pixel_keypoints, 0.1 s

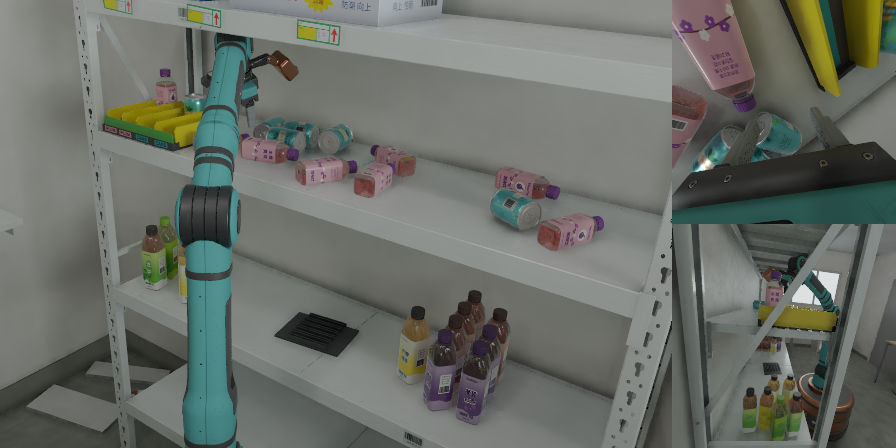R -249 -298 1782, 1 66 75, -53 -63 56, 71. Base. Camera 1043, 5 -92 -40

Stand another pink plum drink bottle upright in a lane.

R417284487419354489405320485 B500500500
